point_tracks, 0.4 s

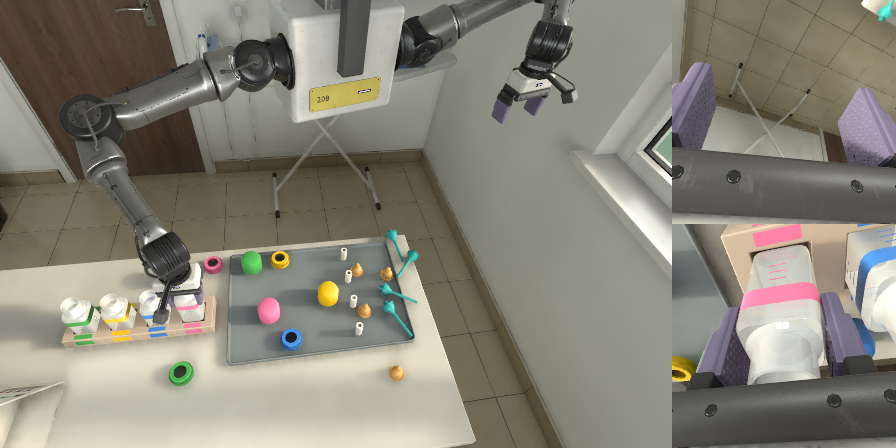R -359 175 911, -5 65 76, -99 7 -13, 51. L 451 -282 951, -5 65 76, -92 27 -30, 94. Base. Camera 940, 5 -65 -76
0: (172.0, 267.8, 0.821)
1: (200.9, 294.5, 0.916)
2: (170.1, 297.4, 0.907)
10: (536.3, 64.2, 0.861)
11: (496.7, 114.8, 0.935)
12: (531.9, 106.5, 0.968)
base: (0.000, 0.000, 0.000)

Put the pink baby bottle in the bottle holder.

0: (175.2, 273.7, 0.841)
1: (200.9, 299.5, 0.936)
2: (175.0, 302.0, 0.928)
10: (536.2, 64.0, 0.861)
11: (496.6, 114.6, 0.935)
12: (531.8, 106.3, 0.969)
